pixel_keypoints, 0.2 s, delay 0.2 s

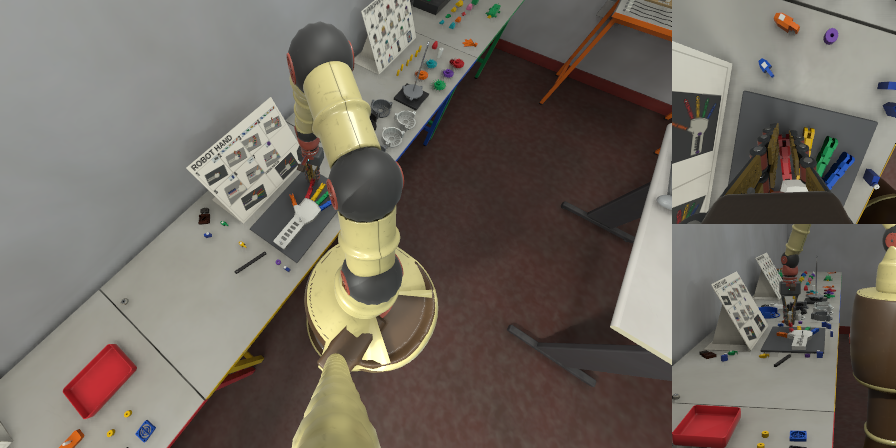R -96 -200 1093, -1 41 91, 94 31 -13, 16. Camera 973, 0 -40 -91

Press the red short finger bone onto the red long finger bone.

R475403500474428499479431501
